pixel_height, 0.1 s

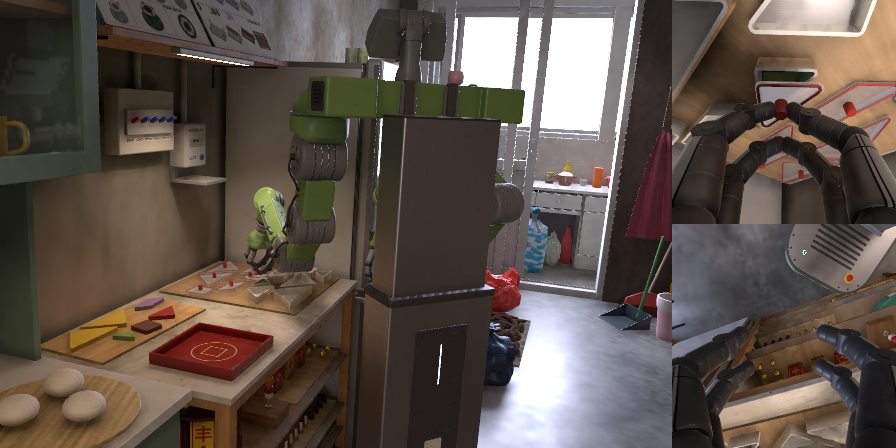R 166 507 1725, 0 100 0, -60 0 -80, 60, tips 18 -38 147, 18 37 147, -18 37 147, -18 -38 147. L -230 539 1870, -15 94 31, -90 0 -44, 6, tips 18 8 146, 18 -14 145, -18 -5 145, -18 4 145. Base. Camera 616, 1 20 98, 100 -5 0

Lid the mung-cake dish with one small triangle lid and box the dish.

R382275109500500500501t500500500i500500500m500500500r500500500 L258269069502501500494t500472482i500543471m500540468r500461468 B500500500
